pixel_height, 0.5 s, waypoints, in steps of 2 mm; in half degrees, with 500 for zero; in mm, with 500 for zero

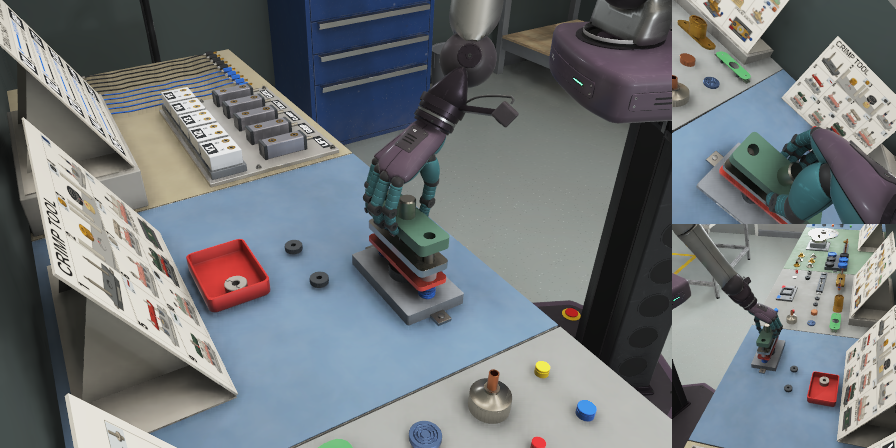R 88 495 738, 1 100 1, -83 1 -56, 44, tips 16 18 124, 21 77 126, 4 76 125, -12 74 122, -28 86 110. Camera 1401, -2 56 83, 100 4 0

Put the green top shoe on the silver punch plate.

R407222448500500500485t502541485i499475494m500486496r500494499l500500500
